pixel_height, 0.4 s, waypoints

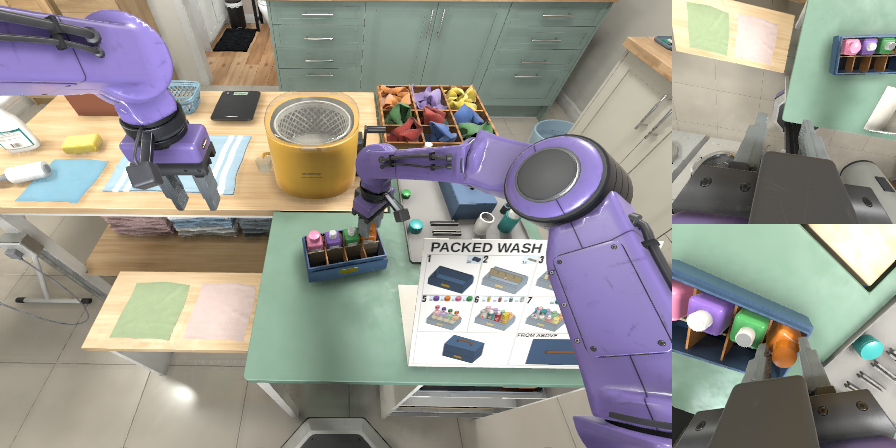R 86 613 470, 0 100 0, 69 0 72, 36. L -219 353 325, 0 100 1, 100 0 0, 41. Base. Head 0 52. Camera 704, 0 79 62, 100 0 0

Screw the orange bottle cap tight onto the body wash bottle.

R369226091500463500500 L196198352 B500500500 E500500
